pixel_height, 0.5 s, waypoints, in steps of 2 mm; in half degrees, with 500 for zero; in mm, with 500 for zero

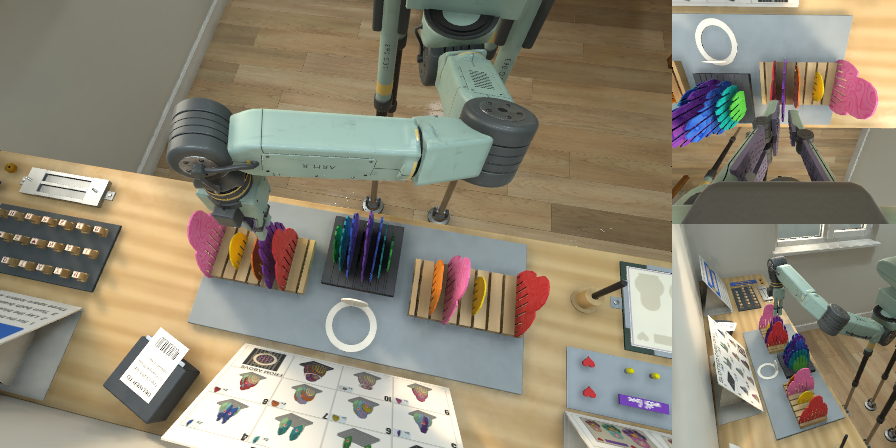R -170 607 253, 0 100 0, -98 0 20, 11. Camera 1650, -5 92 38, 100 6 0

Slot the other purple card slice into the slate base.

R259228510500500501500
